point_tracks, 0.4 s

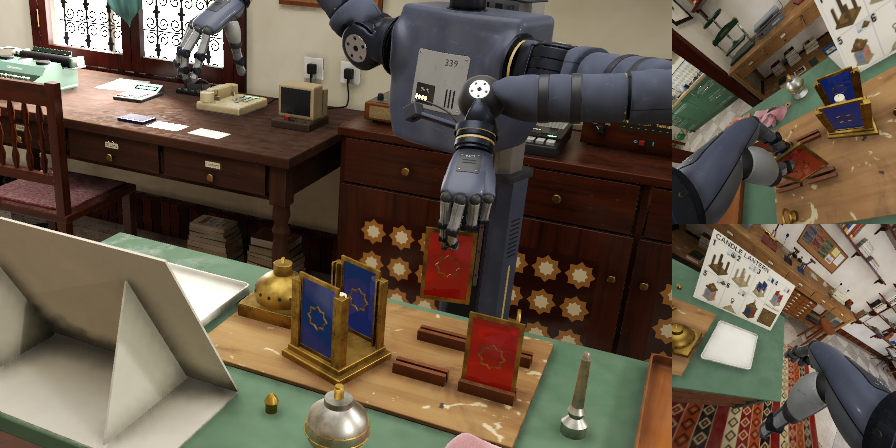R -220 -279 1434, -4 93 37, -69 24 -68, 96, tips 15 -12 123, 21 106 124, 4 106 125, -13 107 122, -28 104 102. L 173 24 1168, -5 93 37, 26 -34 90, 0, tips 16 -39 124, 22 -53 125, 9 -52 125, -10 -41 58, -21 -40 53. Base. Camera 1433, 4 -93 -37
0: (215.0, 4.3, 1.390)
1: (240.1, 68.3, 1.473)
2: (190.1, 74.8, 1.394)
3: (0.015, -0.012, 0.123)
4: (0.021, 0.106, 0.124)
5: (0.004, 0.106, 0.125)
6: (-0.013, 0.107, 0.122)
7: (-0.028, 0.104, 0.102)
10: (458.1, 162.7, 1.125)
11: (450.7, 236.7, 1.177)
12: (449.0, 241.6, 1.159)
13: (0.016, -0.039, 0.124)
14: (0.022, -0.053, 0.125)
15: (0.009, -0.052, 0.125)
16: (-0.010, -0.041, 0.058)
17: (-0.021, -0.040, 0.053)
base: (0.000, 0.000, 0.000)

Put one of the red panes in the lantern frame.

0: (214.6, 4.3, 1.390)
1: (239.8, 68.3, 1.473)
2: (189.8, 74.9, 1.394)
10: (435.4, 110.8, 1.095)
11: (427.5, 189.5, 1.146)
12: (429.5, 193.8, 1.128)
13: (0.018, -0.062, 0.113)
14: (0.020, -0.041, 0.120)
15: (0.005, -0.040, 0.118)
16: (-0.010, -0.041, 0.057)
17: (-0.021, -0.041, 0.052)
